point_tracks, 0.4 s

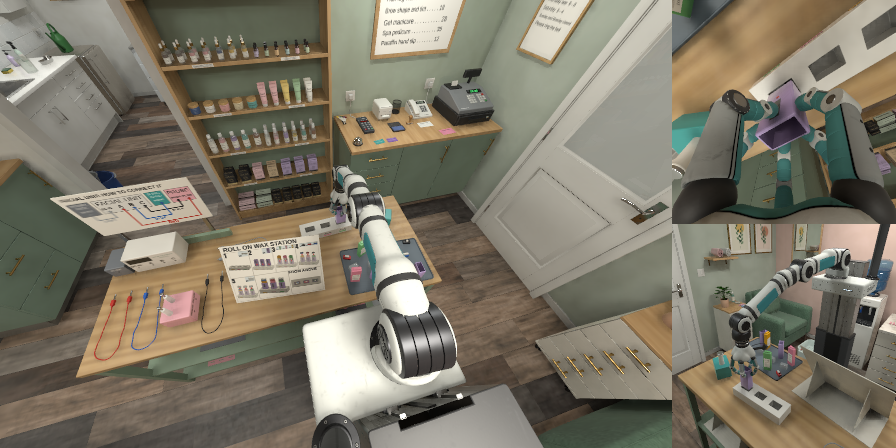R 25 -77 1216, 1 62 79, -31 -75 59, 32, tips 0 -25 143, 32 -10 146, 14 19 143, -14 19 143, -32 -10 146. Base. Head -14 53. Camera 1073, 0 -60 -80
0: (339.8, 192.8, 1.121)
1: (341.2, 212.2, 1.200)
2: (338.1, 205.4, 1.231)
3: (0.000, -0.025, 0.143)
4: (0.032, -0.010, 0.146)
5: (0.014, 0.019, 0.143)
6: (-0.014, 0.019, 0.143)
7: (-0.032, -0.010, 0.146)
base: (0.000, 0.000, 0.000)
head: (-0.249, 0.920)

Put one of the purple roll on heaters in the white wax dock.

0: (339.5, 194.3, 1.129)
1: (340.6, 212.5, 1.212)
2: (338.4, 207.6, 1.234)
3: (0.000, -0.023, 0.142)
4: (0.015, -0.005, 0.139)
5: (0.012, 0.013, 0.140)
6: (-0.011, 0.013, 0.140)
7: (-0.014, -0.005, 0.139)
